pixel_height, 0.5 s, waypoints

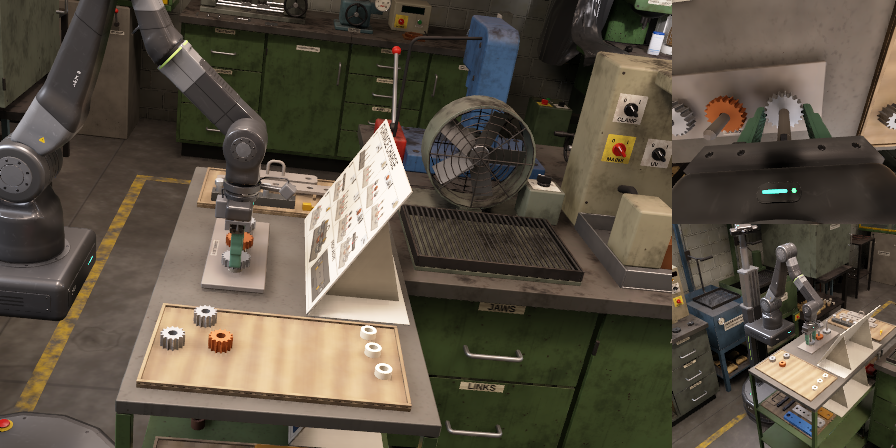R -104 685 1334, 0 100 0, 4 0 -100, 54. Base. Camera 737, 5 41 91, 99 -13 0

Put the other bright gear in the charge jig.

R235253050500500500515 B500500500
